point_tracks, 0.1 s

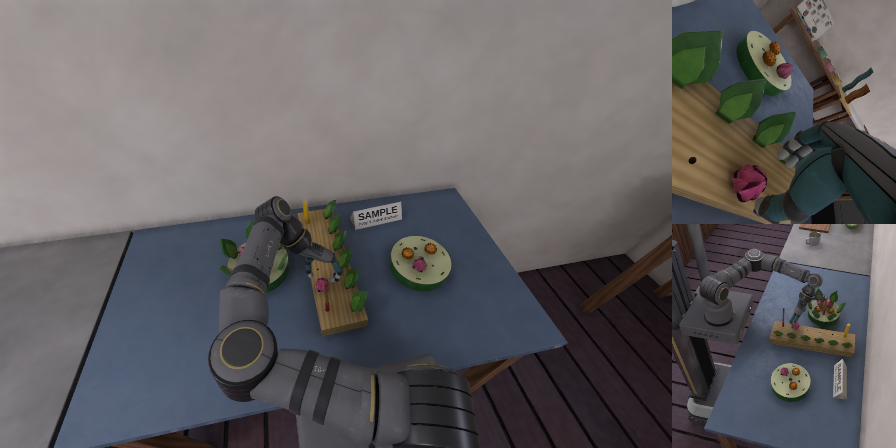R -36 133 747, -2 82 58, 99 9 -9, 46, tips 12 10 104, 18 69 106, 3 69 105. Base. Camera 743, 0 -68 -73
0: (321.0, 238.0, 0.678)
1: (308.7, 273.1, 0.750)
2: (333.9, 275.7, 0.744)
3: (0.012, 0.010, 0.104)
4: (0.018, 0.069, 0.106)
5: (0.003, 0.069, 0.105)
base: (0.000, 0.000, 0.000)

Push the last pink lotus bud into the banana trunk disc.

0: (321.9, 245.0, 0.698)
1: (309.5, 278.1, 0.771)
2: (334.1, 280.8, 0.766)
3: (0.013, 0.010, 0.104)
